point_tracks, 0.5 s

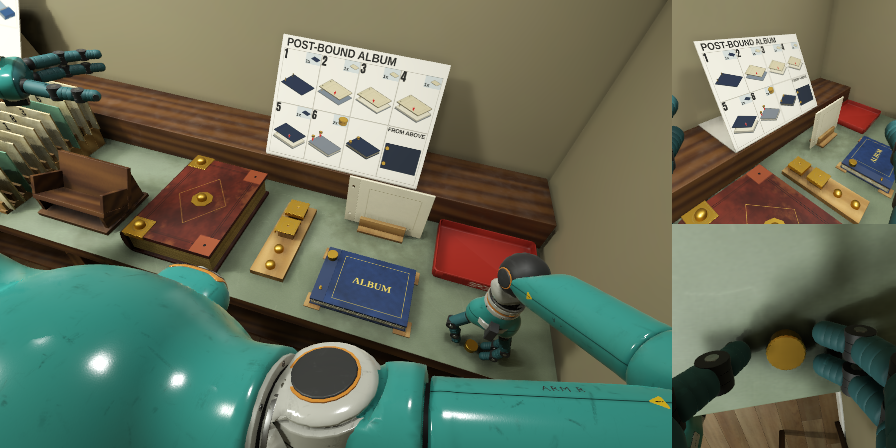R 274 242 712, -6 69 72, 90 35 -26, 39, tips 0 -30 145, 12 26 147, -12 26 146. L -416 -251 602, 91 -19 37, 39 66 -64, 126, tips 0 75 145, 12 -74 147, -12 -74 147. Base. Camera 676, 7 -69 -72
0: (494.1, 312.6, 0.625)
1: (456.5, 336.4, 0.719)
2: (485.8, 349.3, 0.704)
3: (0.000, -0.030, 0.145)
4: (0.012, 0.026, 0.147)
5: (-0.012, 0.026, 0.146)
10: (2.7, 78.3, 0.558)
11: (88.9, 94.4, 0.556)
12: (93.0, 60.0, 0.649)
13: (0.000, 0.075, 0.145)
14: (0.012, -0.074, 0.147)
15: (-0.012, -0.074, 0.147)
base: (0.000, 0.000, 0.000)

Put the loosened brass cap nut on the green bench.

0: (498.1, 299.4, 0.603)
1: (461.4, 325.9, 0.697)
2: (486.3, 338.8, 0.682)
3: (0.000, -0.024, 0.144)
4: (0.012, 0.023, 0.145)
5: (-0.012, 0.023, 0.145)
10: (2.7, 78.2, 0.558)
11: (89.0, 94.4, 0.556)
12: (93.1, 59.9, 0.649)
